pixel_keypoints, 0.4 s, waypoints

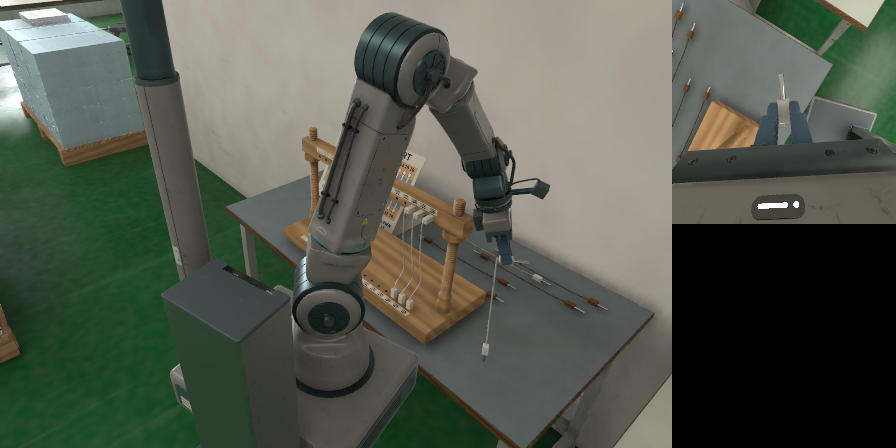R 349 65 1001, 33 83 44, -27 53 -80, 13. Base. Camera 977, 0 -83 -55

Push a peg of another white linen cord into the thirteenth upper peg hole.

R657471500668542495668550505 B500500500
